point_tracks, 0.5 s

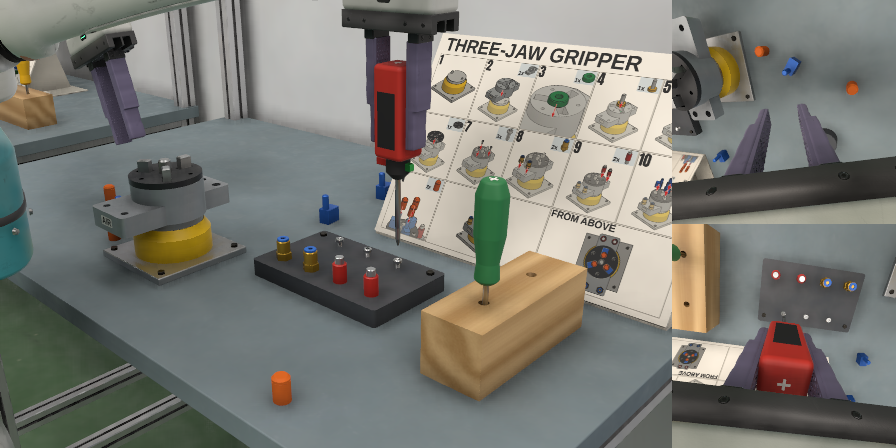R 71 -103 866, 3 93 36, -70 -24 67, 42. L -315 -138 1149, 27 96 12, -65 9 75, 36. Base. Camera 414, -3 -93 -37
0: (397.3, 26.1, 0.823)
1: (417.7, 137.9, 0.846)
2: (376.8, 129.2, 0.887)
10: (103.8, 54.9, 1.135)
11: (119.7, 135.6, 1.170)
12: (136.1, 128.9, 1.127)
base: (0.000, 0.000, 0.000)

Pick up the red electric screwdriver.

0: (397.4, 35.6, 0.826)
1: (414.4, 145.9, 0.852)
2: (380.3, 138.2, 0.887)
10: (103.5, 54.8, 1.135)
11: (119.6, 135.6, 1.170)
12: (136.0, 128.8, 1.128)
